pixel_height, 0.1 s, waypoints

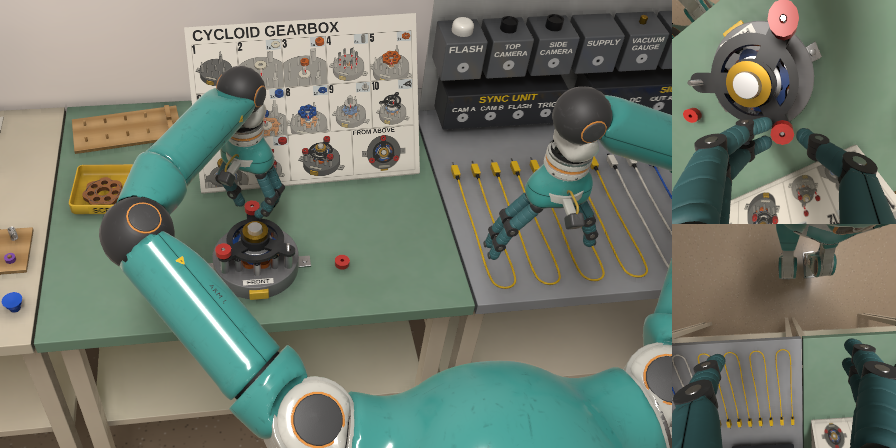R 333 875 817, 0 100 0, -99 0 -13, 126, tips 0 -75 146, 12 74 147, -12 74 147. L -107 989 995, 3 100 -1, -91 3 42, 26, tips 0 22 145, 12 -21 147, -12 -21 146. Base. Camera 1081, 3 72 69, 100 -4 0

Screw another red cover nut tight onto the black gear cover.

R541241205 L250203092500392500499t500499500i500500500m500501500 B500500500
